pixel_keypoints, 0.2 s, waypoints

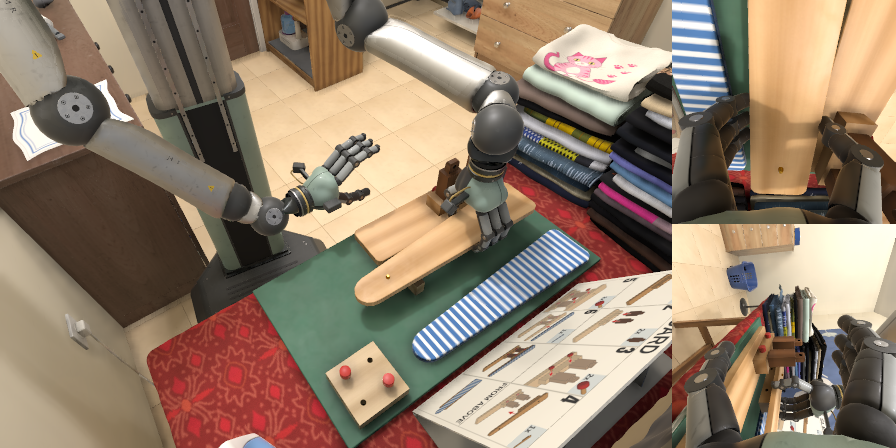R 62 -116 889, 82 -43 36, -2 -66 -75, 119, tips 0 -69 145, 23 67 147, 0 67 147, -23 67 147. L 265 4 818, 7 64 76, -55 -62 57, 75, tips 0 48 145, 23 -43 147, 0 -44 147, -23 -45 146. Camera 730, -6 -64 -76

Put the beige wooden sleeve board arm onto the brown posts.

R481451499527455502529377497t500500499i500500500m500500500r500500500 L647423476619472474649510483t500475497i500514499m500515499r500514499
